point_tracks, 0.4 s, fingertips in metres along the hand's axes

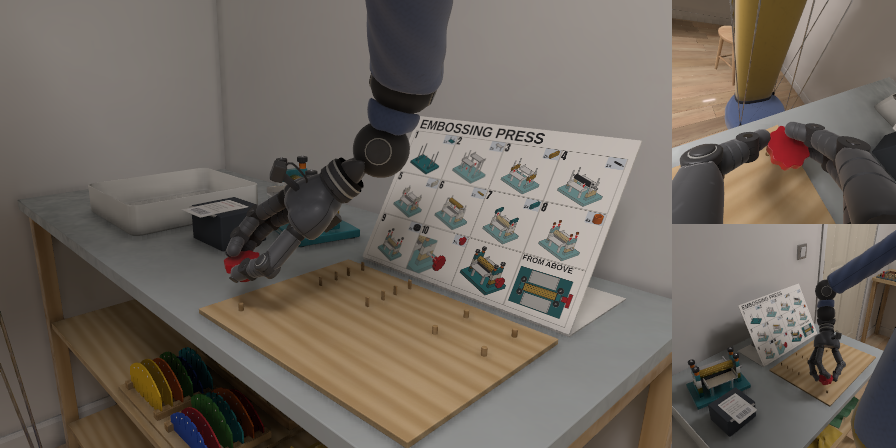R -140 51 839, -76 58 28, -12 -56 82, 32, tips 0 -29 175, 15 10 172, -15 41 179. Base. Camera 389, 0 -96 -29
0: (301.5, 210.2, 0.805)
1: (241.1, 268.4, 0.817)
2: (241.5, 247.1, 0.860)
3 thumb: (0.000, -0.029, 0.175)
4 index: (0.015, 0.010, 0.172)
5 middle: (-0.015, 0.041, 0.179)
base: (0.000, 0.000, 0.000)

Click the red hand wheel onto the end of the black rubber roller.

0: (304.7, 184.6, 0.825)
1: (255.6, 247.7, 0.846)
2: (249.2, 231.7, 0.871)
3 thumb: (0.000, -0.004, 0.166)
5 middle: (-0.015, 0.005, 0.168)
